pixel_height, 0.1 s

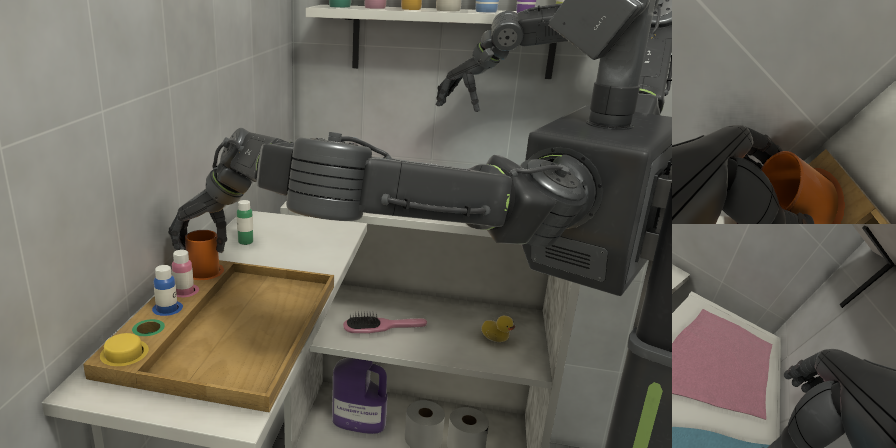R 297 304 1470, 0 100 0, -79 0 62, 81, tips 13 -10 103, 18 89 104, 3 90 105, -11 90 102, -24 88 86. L -227 460 990, 0 100 0, 97 0 -23, 53, tips 13 -8 105, 17 -74 105, 3 -73 105, -11 -68 102, -23 -70 92. Base. Camera 538, 1 39 92, 100 -2 0

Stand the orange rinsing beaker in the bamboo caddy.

R457104234500500500500 L203228105500500500509t500507500i500495500m500495500r500493500l500493499
